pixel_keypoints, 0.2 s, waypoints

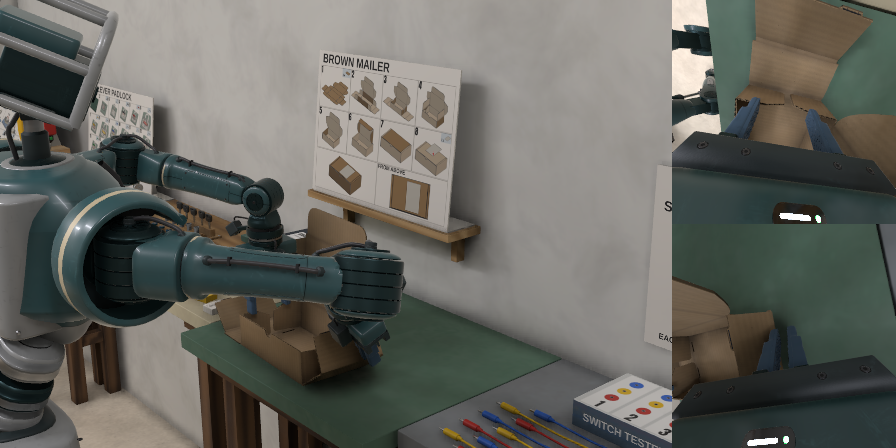R 57 222 1659, 26 68 68, 57 46 -68, 11. L -128 149 1862, 3 95 31, 81 -20 55, 65. Base. Camera 768, -2 -95 -30

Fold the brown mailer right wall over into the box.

R507619501518666508537694499 L430533503452614503412630501 B500500500
